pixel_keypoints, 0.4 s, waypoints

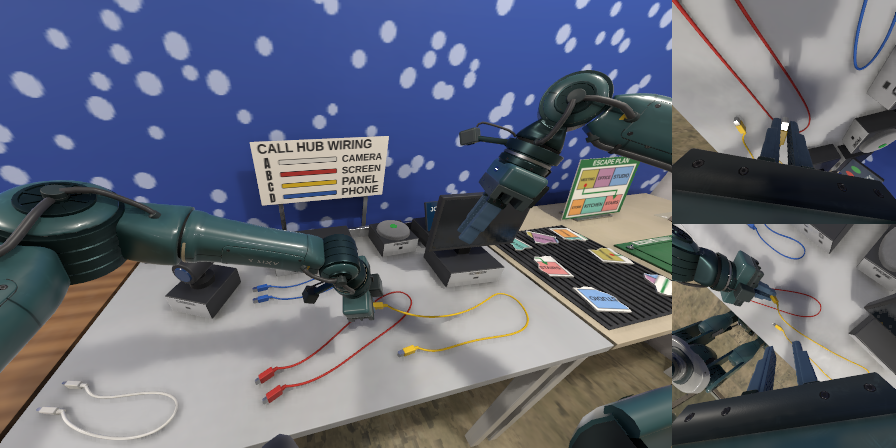R 229 13 389, -35 80 49, 40 -35 85, 24. L 74 179 498, 34 60 72, 2 -77 63, 11. Base. Camera 504, 0 -85 -53

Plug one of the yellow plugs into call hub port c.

R630466547568535556576530543 L475578517509589502507603530
